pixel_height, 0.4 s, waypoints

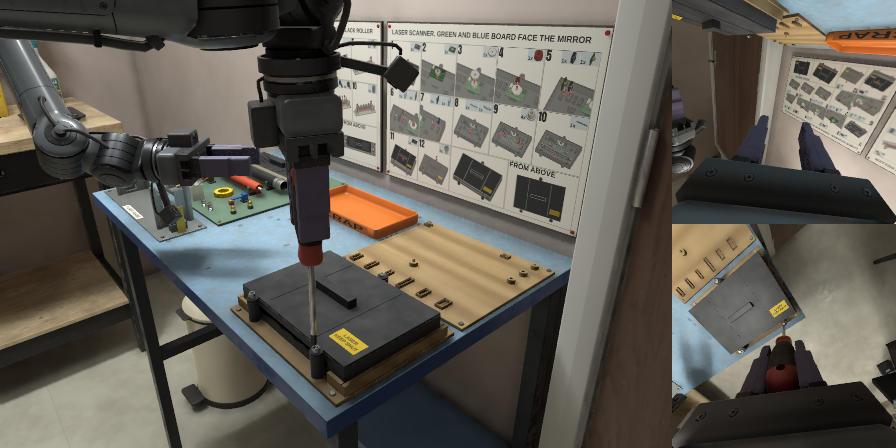R -33 195 442, 0 100 0, 26 0 -97, 32. L -142 223 733, 99 0 -11, 11 0 99, 44. Base. Camera 385, -1 41 91, 100 3 0

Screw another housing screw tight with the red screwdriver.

R310225183500504500469 L247159162 B500500500
